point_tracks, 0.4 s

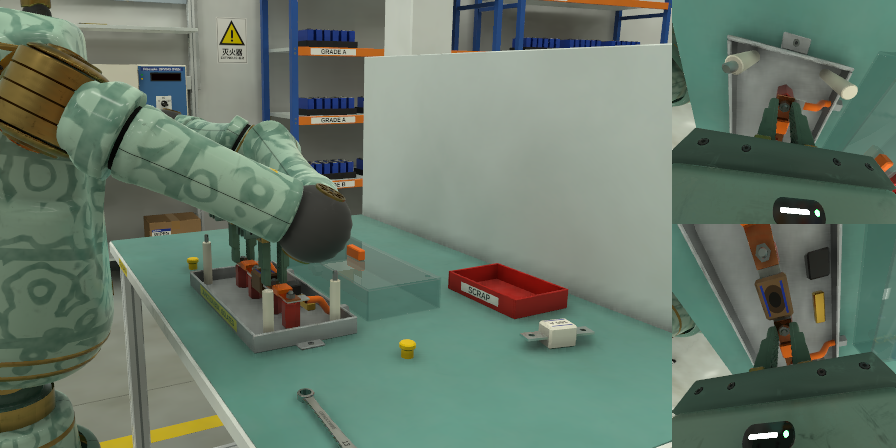R -102 86 1070, -1 98 22, 89 -9 44, 17. L -172 56 1204, -1 97 23, 89 -10 45, 17. Base. Camera 392, 0 -97 -22
0: (272.1, 203.9, 1.043)
1: (262.5, 277.0, 1.062)
2: (283.5, 274.1, 1.078)
10: (240.4, 189.7, 1.176)
11: (251.6, 252.3, 1.212)
12: (232.5, 254.7, 1.196)
base: (0.000, 0.000, 0.000)

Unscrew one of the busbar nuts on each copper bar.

0: (271.7, 195.7, 1.040)
1: (259.2, 267.3, 1.068)
2: (287.0, 268.0, 1.065)
10: (240.0, 182.1, 1.175)
11: (254.1, 246.6, 1.200)
12: (229.5, 246.0, 1.203)
